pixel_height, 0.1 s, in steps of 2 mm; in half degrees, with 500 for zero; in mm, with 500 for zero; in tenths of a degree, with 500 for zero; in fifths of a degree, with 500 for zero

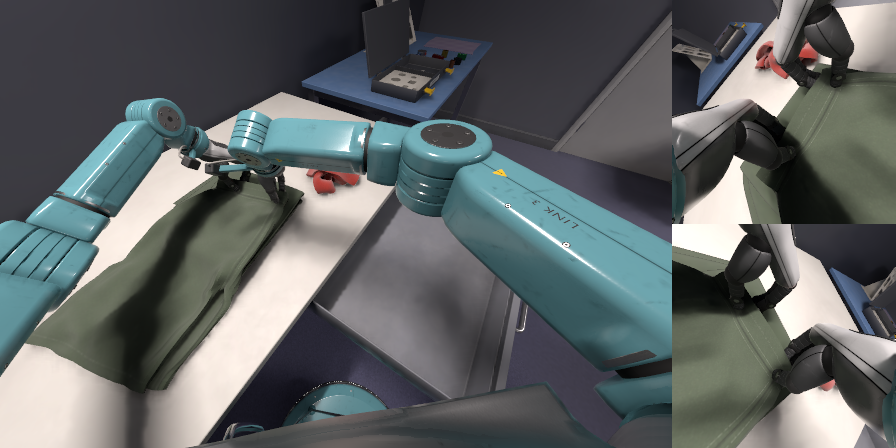R -152 410 405, 0 99 -14, -4 14 99, 1, tips 16 42 122, 22 59 125, 4 57 124. L -263 411 449, -8 99 -10, -64 -13 -76, 2, tips 15 -41 123, 21 -58 125, 4 -58 124. Base. Head -8 52. Camera 1260, 0 79 62, 100 0 0

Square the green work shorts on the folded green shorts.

R276196427505499500499t501511496i499486495m501496498 L236183427504499497498t501487495i499512496m500504498
